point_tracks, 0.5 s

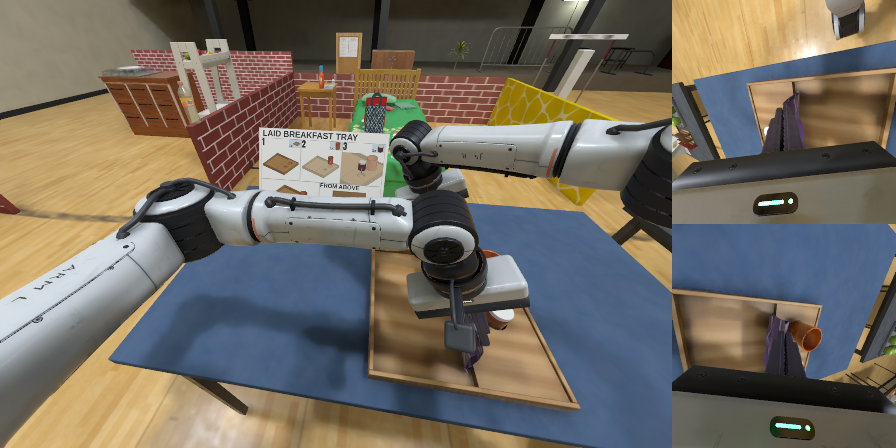R 263 35 537, 49 70 52, 86 -29 -43, 2. L 234 184 368, 49 70 52, -86 29 42, 2. Base. Camera 513, 0 -75 -66
0: (431.2, 200.0, 0.475)
1: (440.0, 238.7, 0.542)
2: (449.7, 236.3, 0.533)
10: (463.3, 296.3, 0.305)
11: (469.6, 335.4, 0.373)
12: (485.0, 334.3, 0.363)
base: (0.000, 0.000, 0.000)

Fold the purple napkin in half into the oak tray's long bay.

0: (401.2, 215.7, 0.511)
1: (413.1, 249.7, 0.579)
2: (421.0, 247.8, 0.570)
10: (413.9, 308.8, 0.344)
11: (427.5, 342.3, 0.411)
12: (442.4, 341.3, 0.400)
